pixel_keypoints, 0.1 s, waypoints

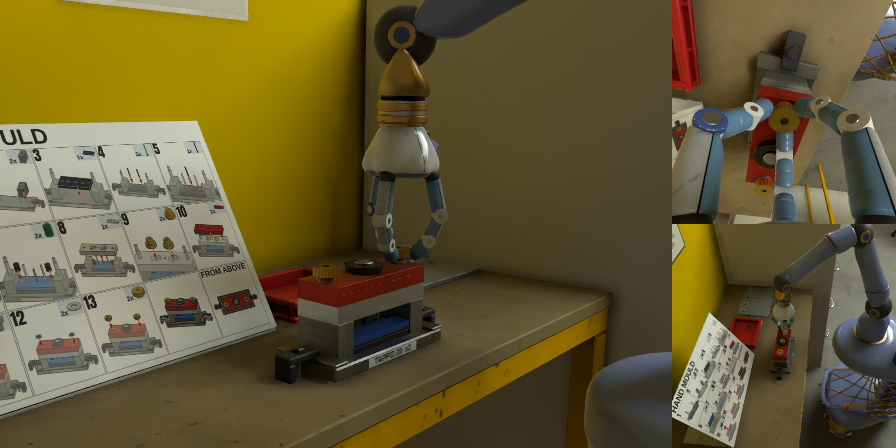R 77 29 929, -2 99 17, 52 15 -84, 25, tips 0 -20 147, 18 10 147, -18 11 147. Base. Camera 295, 1 -99 -16

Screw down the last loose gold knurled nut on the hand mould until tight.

R564388499556530494566537505t500508496i489494495m510492495
